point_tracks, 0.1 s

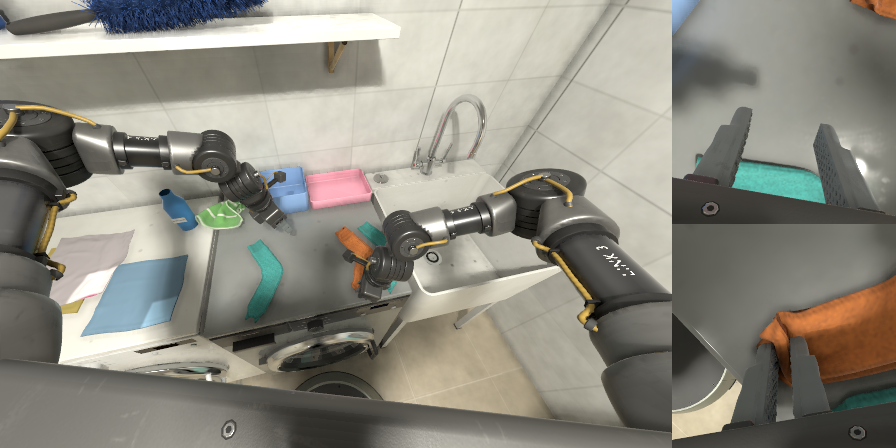R 75 187 666, -22 48 85, 27 -81 53, 12. L -161 -2 689, 27 44 85, 62 60 -51, 48. Base. Head 5 50. Camera 947, 0 -64 -77
0: (375.2, 274.1, 0.564)
1: (359.0, 290.8, 0.658)
2: (361.2, 280.7, 0.675)
10: (261.1, 201.8, 0.586)
11: (288.3, 229.1, 0.671)
12: (277.2, 215.8, 0.706)
base: (0.000, 0.000, 0.000)
head: (0.089, 0.871)

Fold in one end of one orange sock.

0: (375.1, 273.3, 0.566)
1: (359.1, 289.7, 0.660)
2: (361.0, 280.5, 0.675)
10: (261.2, 201.8, 0.586)
11: (288.3, 229.1, 0.672)
12: (277.2, 215.8, 0.706)
